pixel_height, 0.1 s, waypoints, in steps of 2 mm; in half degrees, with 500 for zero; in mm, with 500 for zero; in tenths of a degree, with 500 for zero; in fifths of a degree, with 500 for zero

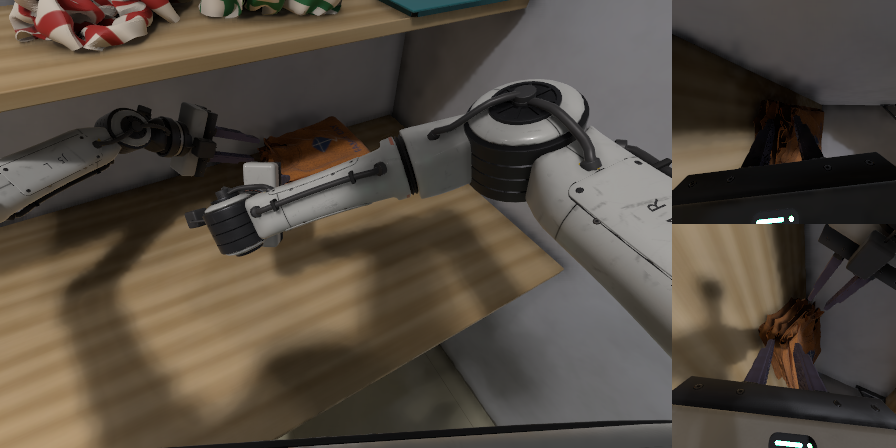R -108 418 421, 3 58 81, 2 -81 58, 36. L -203 418 557, 52 59 62, 38 -81 45, 36. Base. Head -3 52. Camera 1295, 0 78 62, 100 0 0

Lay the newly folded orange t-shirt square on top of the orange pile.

R282190438500500500500 L248148438501500499500 B500500500 E502501
